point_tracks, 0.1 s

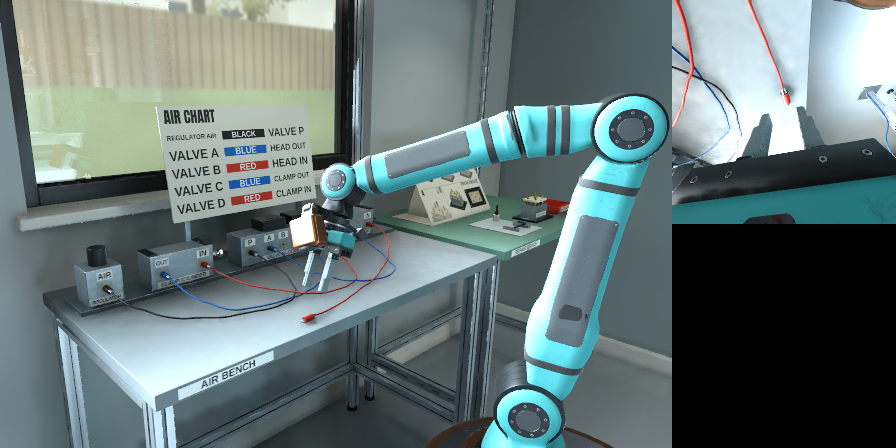R -44 129 1118, -28 96 -7, 76 18 -63, 36. Camera 483, 1 -97 -25
0: (330.0, 229.6, 1.126)
1: (305.4, 279.7, 1.136)
2: (324.3, 286.0, 1.101)

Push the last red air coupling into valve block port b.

0: (325.9, 237.9, 1.118)
1: (301.6, 288.8, 1.124)
2: (321.2, 295.0, 1.091)
